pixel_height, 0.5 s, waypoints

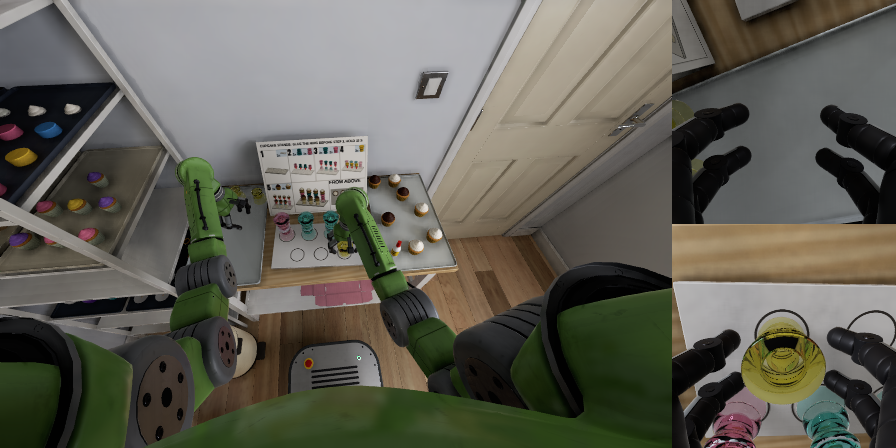R 33 734 380, -5 100 -1, -99 -5 -9, 63, tips 19 -39 146, 18 39 146, -18 39 146, -18 -39 147. L -358 683 471, 10 99 10, -28 12 -95, 51, tips 19 34 146, 18 -34 147, -18 -34 146, -18 34 146. Base. Camera 796, 0 84 55, 100 0 0

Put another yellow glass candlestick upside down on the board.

R344224195462533529499t500500500i500500500m500500500r500500500 L238217112500500500501t500500500i500500500m500500500r500500500 B500500500
